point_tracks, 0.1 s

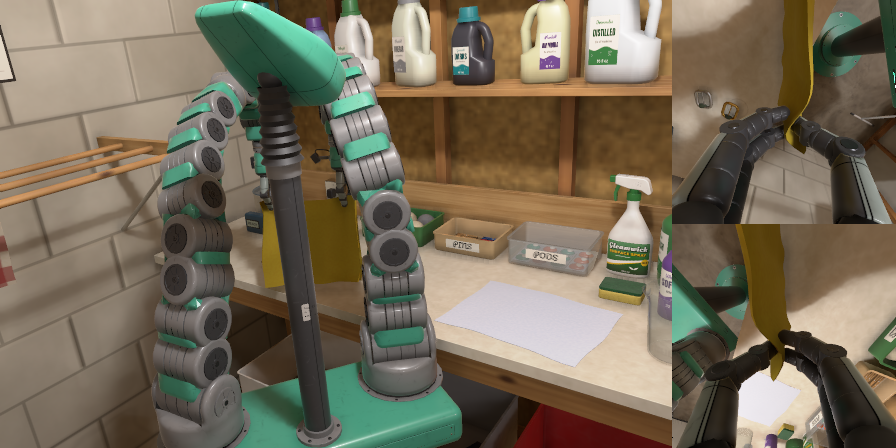R 25 -65 1482, 9 95 29, 22 -31 93, 0, tips 0 -13 145, 12 2 146, -12 3 145. L -174 -56 1519, 10 94 33, -23 35 -91, 0, tips 0 14 144, 12 -2 145, -12 1 145. Camera 701, -10 -94 -34
0: (340.2, 154.4, 1.447)
1: (343.6, 199.8, 1.472)
2: (345.1, 197.8, 1.491)
3: (0.000, -0.013, 0.145)
4: (0.012, 0.002, 0.146)
5: (-0.012, 0.003, 0.145)
10: (265.1, 159.7, 1.479)
11: (270.3, 203.5, 1.510)
12: (272.8, 201.2, 1.528)
13: (0.000, 0.014, 0.144)
14: (0.012, -0.002, 0.145)
15: (-0.012, 0.001, 0.145)

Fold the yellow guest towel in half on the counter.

0: (328.3, 160.1, 1.404)
1: (331.3, 206.7, 1.430)
2: (334.3, 204.6, 1.448)
3: (0.000, 0.018, 0.126)
4: (0.012, -0.021, 0.132)
5: (-0.012, -0.019, 0.132)
10: (257.4, 161.9, 1.472)
11: (262.1, 206.3, 1.500)
12: (265.8, 204.1, 1.517)
13: (0.000, -0.015, 0.128)
14: (0.012, 0.020, 0.133)
15: (-0.012, 0.023, 0.132)
